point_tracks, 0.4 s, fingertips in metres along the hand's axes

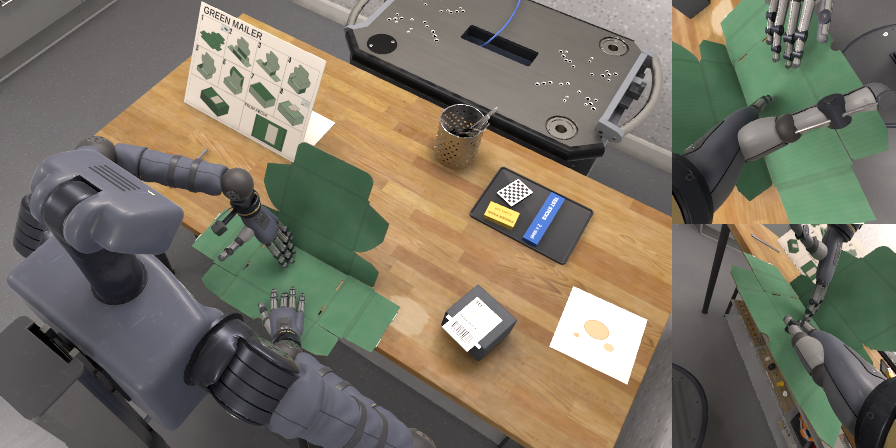R -127 255 1414, -1 42 91, -9 -91 41, 21, tips 55 104 74, 26 142 98, 1 138 117, -17 144 98, -40 123 85. L -210 49 1498, -38 35 86, -83 -54 -15, 96, tips 122 -2 32, 27 -143 97, 5 -154 102, -18 -145 97, -38 -123 85. Base. Camera 2063, 0 -55 -83
0: (276.9, 317.8, 1.305)
1: (281.2, 340.4, 1.405)
2: (280.3, 323.2, 1.423)
3 thumb: (0.055, 0.104, 0.074)
4 index: (0.026, 0.142, 0.098)
5 middle: (0.001, 0.138, 0.117)
6 ring: (-0.017, 0.144, 0.098)
7 little: (-0.040, 0.123, 0.085)
10: (263.9, 225.9, 1.395)
11: (230.4, 230.2, 1.489)
12: (270.2, 254.9, 1.507)
13 thumb: (0.122, -0.002, 0.032)
14 index: (0.027, -0.143, 0.097)
15 middle: (0.005, -0.154, 0.102)
16 ring: (-0.018, -0.145, 0.097)
17 little: (-0.038, -0.123, 0.085)
base: (0.000, 0.000, 0.000)

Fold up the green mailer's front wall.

0: (245.2, 349.0, 1.265)
1: (251.5, 371.9, 1.363)
2: (254.4, 352.4, 1.383)
4 index: (0.027, 0.143, 0.097)
5 middle: (0.004, 0.147, 0.109)
10: (265.5, 228.6, 1.403)
11: (229.9, 231.1, 1.493)
12: (268.7, 256.7, 1.515)
13 thumb: (0.122, 0.000, 0.031)
15 middle: (0.001, -0.150, 0.106)
17 little: (-0.038, -0.122, 0.086)
base: (0.000, 0.000, -0.001)
